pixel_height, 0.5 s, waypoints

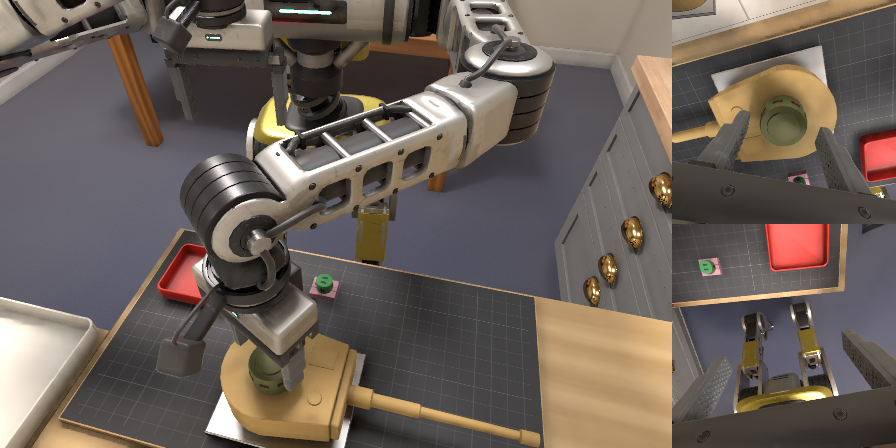R -131 317 513, 0 100 0, -99 0 11, 110. L -72 430 230, 0 100 0, -75 0 66, 66. Base. Camera 555, 0 72 70, 100 0 0

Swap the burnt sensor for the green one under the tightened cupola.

R234110237 L269368093 B500500500
